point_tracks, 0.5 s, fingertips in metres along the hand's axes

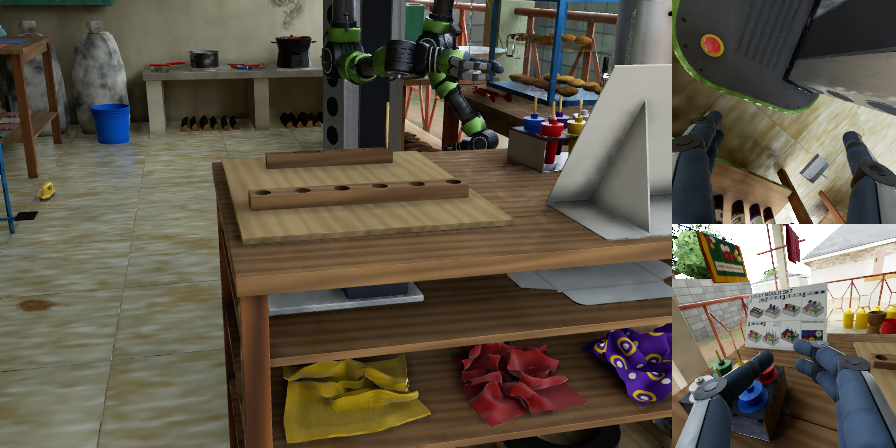R 337 -335 1491, 57 33 -75, -82 23 -52, 22, tips 0 -20 146, 12 19 147, -12 19 146. L 346 -126 2332, -34 78 52, -76 -56 34, 126, tips 0 75 145, 12 -74 147, -12 -74 146. Base. Camera 1179, 1 -94 -33
0: (451.3, 60.7, 1.581)
1: (496.3, 68.2, 1.502)
2: (482.7, 70.4, 1.480)
3 thumb: (0.000, -0.020, 0.146)
4 index: (0.012, 0.019, 0.147)
5 middle: (-0.012, 0.019, 0.146)
10: (451.5, 156.6, 2.270)
11: (419.3, 174.6, 2.357)
12: (453.9, 197.7, 2.307)
13 thumb: (0.000, 0.075, 0.145)
14 index: (0.012, -0.074, 0.147)
15 middle: (-0.012, -0.074, 0.146)
base: (0.000, 0.000, 0.000)

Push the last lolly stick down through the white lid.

0: (393.2, 61.3, 1.551)
1: (436.0, 68.9, 1.471)
2: (421.1, 70.6, 1.449)
5 middle: (-0.012, 0.019, 0.147)
10: (451.6, 156.6, 2.270)
11: (419.3, 174.6, 2.357)
12: (453.9, 197.7, 2.307)
